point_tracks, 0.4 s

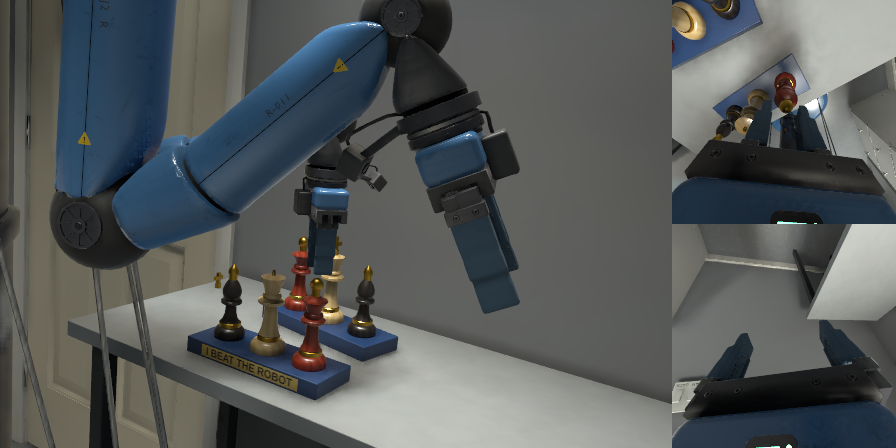R 136 43 571, 36 93 10, 25 -20 95, 94. L -25 61 1066, -9 98 20, 26 21 -94, 34. Base. Camera 467, 10 -98 -19
0: (448.1, 140.4, 0.560)
1: (495.6, 294.8, 0.517)
2: (498.5, 258.1, 0.626)
10: (325.2, 186.4, 1.043)
11: (323.0, 266.8, 1.040)
12: (314.9, 257.5, 1.092)
base: (0.000, 0.000, 0.000)

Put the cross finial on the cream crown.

0: (448.1, 140.4, 0.560)
1: (495.5, 294.8, 0.518)
2: (498.5, 258.2, 0.626)
10: (330.2, 164.9, 1.099)
11: (338.1, 240.7, 1.101)
12: (322.0, 234.0, 1.148)
